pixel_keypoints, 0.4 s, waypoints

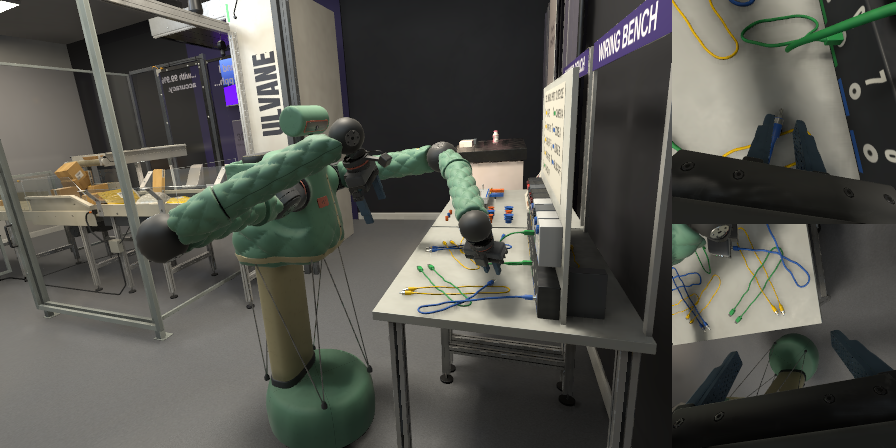R 105 -47 1020, 39 81 45, -35 58 -74, 110. L 484 140 1173, 48 65 59, 72 9 -68, 24. Base. Camera 1374, -10 -97 -24

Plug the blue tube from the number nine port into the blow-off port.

R522415500 L639545522655581519645577515 B500500500
